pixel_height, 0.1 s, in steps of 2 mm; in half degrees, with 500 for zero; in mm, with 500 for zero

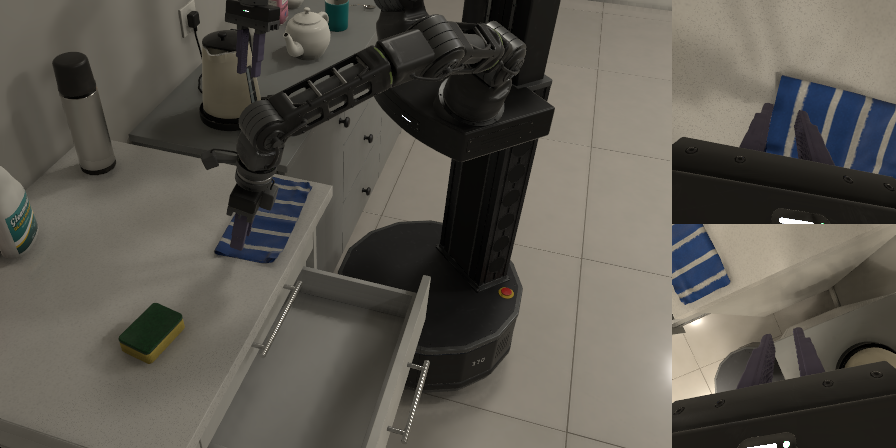R -192 725 1372, -12 97 -23, -88 0 47, 26. L -176 849 954, -24 97 7, 22 -2 97, 30. Camera 1807, 0 65 76, 100 0 0

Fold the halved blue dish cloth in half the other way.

R248068541500500500500 L240236478501500499500
